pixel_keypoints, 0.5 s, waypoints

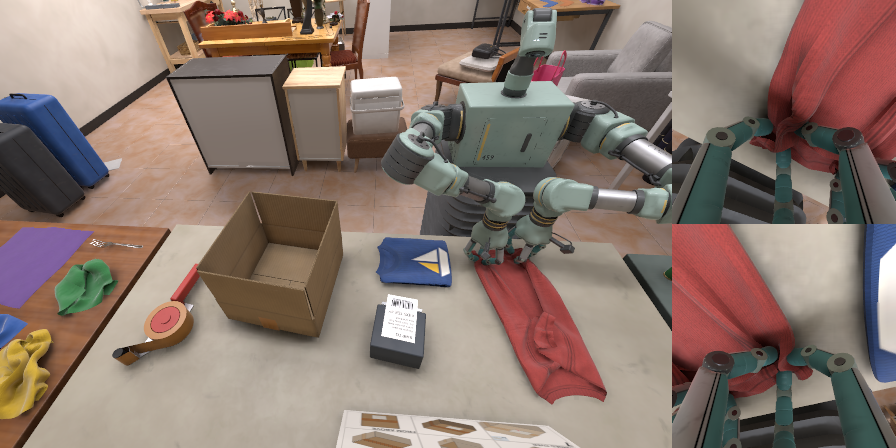R 437 103 906, 10 70 71, -53 -56 63, 13, tips 0 -17 143, 10 6 142, -13 8 143. L 551 93 902, 3 70 71, -46 64 -61, 27, tips 0 20 146, 20 -11 147, -18 -11 146. Base. Camera 1561, -7 -70 -71

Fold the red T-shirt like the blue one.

R655513495647557500642550491t500502500i497498499m504497499 L697507495679553504681546487t500492501i492505500m505504501 B500500500
